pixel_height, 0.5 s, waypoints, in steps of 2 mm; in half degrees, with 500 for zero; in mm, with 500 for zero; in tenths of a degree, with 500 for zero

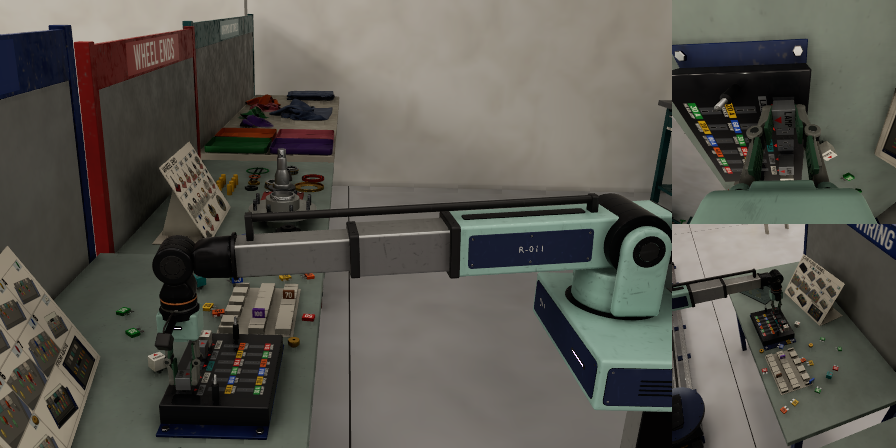R -266 651 1038, 1 100 0, -100 1 2, 27. Base. Camera 1578, 1 32 95, 100 -2 0

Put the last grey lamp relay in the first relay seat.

R184381456500500500488
